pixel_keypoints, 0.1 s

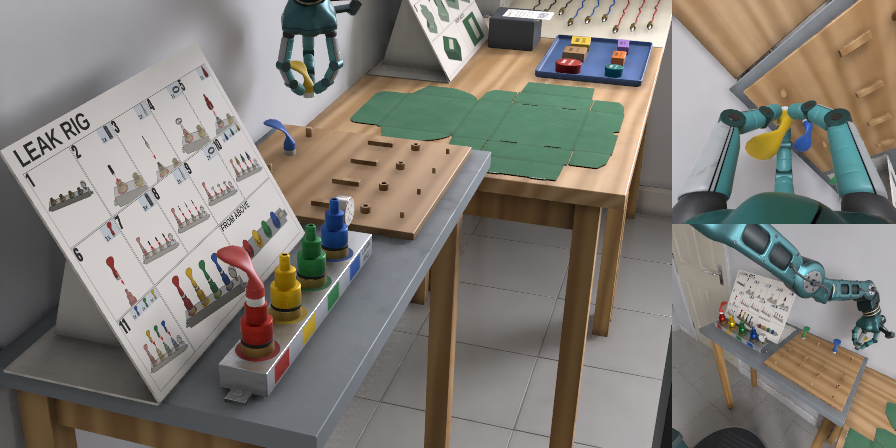R -43 -234 1679, 1 90 43, 7 43 -90, 14, tips 0 -12 151, 12 7 150, -17 10 152. Base. Camera 605, 0 -90 -43

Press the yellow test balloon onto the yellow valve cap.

R472164494473268490473273497t500506497i495496498m508494496 B500500500
